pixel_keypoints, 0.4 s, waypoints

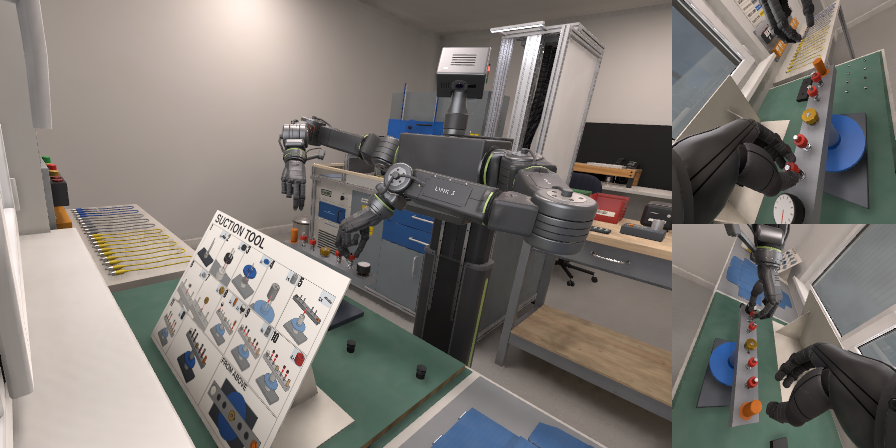R -103 -53 945, -8 96 27, 13 27 -95, 26, tips 12 20 105, 20 58 105, 5 59 106, -8 34 55, -18 33 49. L 37 67 813, -8 96 29, 100 8 0, 8, tips 12 -28 104, 20 -48 105, 5 -50 105, -8 -35 51, -18 -34 47. Base. Camera 1273, 8 -96 -27

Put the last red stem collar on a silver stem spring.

R464403500461467496462471504t500500500i500499500l500500500 L519471502519546502510545502t501497499i499502499m500501499r500500500l500500500 B500500500
